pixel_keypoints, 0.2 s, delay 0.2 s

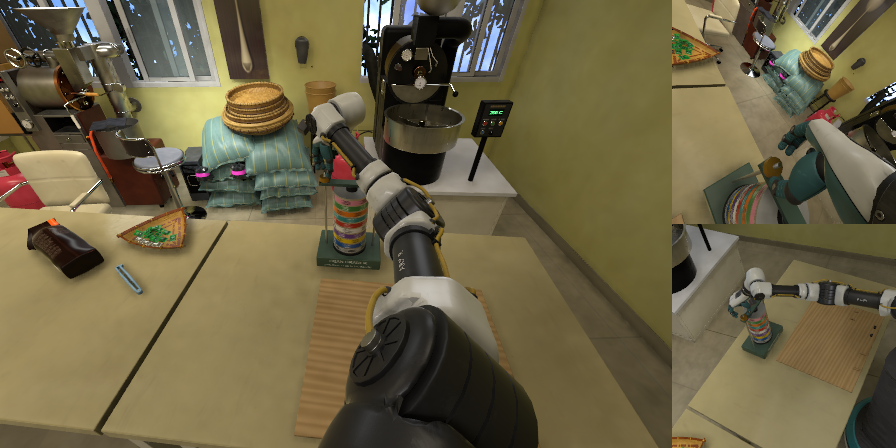R -34 -161 847, 1 78 62, -45 -56 70, 41, tips 15 20 124, 23 76 125, 6 75 125, -10 40 66, -21 39 59. Base. Head -62 38. Camera 748, 0 -78 -63

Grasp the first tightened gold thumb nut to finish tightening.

R486368515493434510483418517t500498500i500499500m500501500r500501500l501500500 B500500500 E501500
